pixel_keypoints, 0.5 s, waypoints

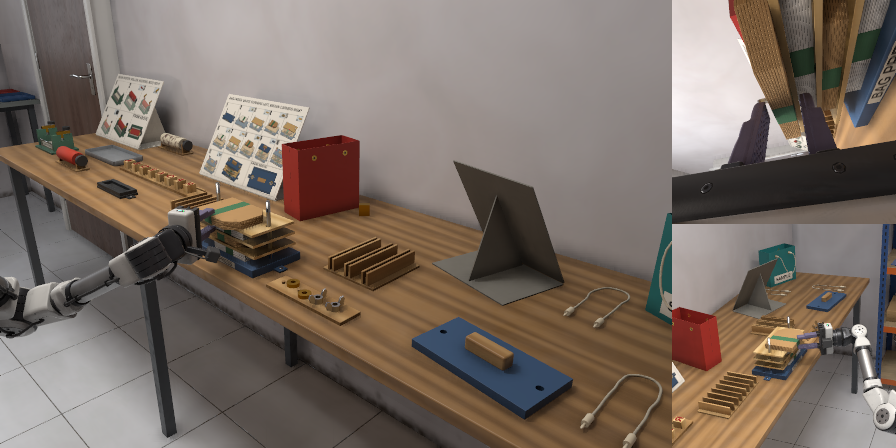R -283 -7 1229, 29 -32 90, -1 94 34, 30. Base. Camera 550, -1 -93 -37

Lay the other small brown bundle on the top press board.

R320477500369463493365500485 B501500500
